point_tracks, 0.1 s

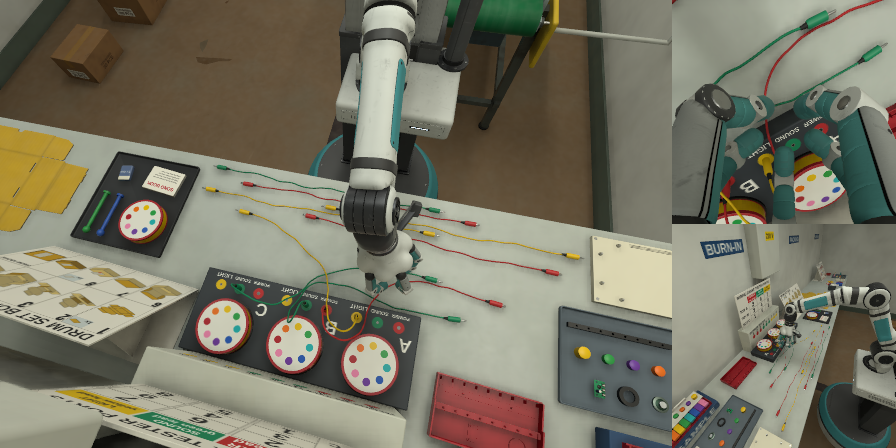R 113 101 707, 26 48 84, -8 87 -48, 37, tips 0 -26 146, 25 -8 147, 15 21 146, -16 22 147, -25 -8 147. Base. Camera 819, -6 -39 -92
0: (382.1, 247.4, 0.607)
1: (390.6, 259.7, 0.721)
2: (390.5, 286.0, 0.694)
3: (0.000, -0.026, 0.146)
4: (0.025, -0.008, 0.147)
5: (0.015, 0.021, 0.146)
6: (-0.016, 0.022, 0.147)
7: (-0.025, -0.008, 0.147)
base: (0.000, 0.000, 0.000)

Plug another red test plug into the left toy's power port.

0: (404.8, 247.7, 0.603)
1: (415.6, 257.3, 0.715)
2: (411.4, 283.8, 0.693)
3: (0.000, -0.027, 0.146)
4: (0.026, -0.008, 0.147)
6: (-0.016, 0.021, 0.147)
7: (-0.025, -0.009, 0.146)
base: (0.000, 0.000, 0.001)
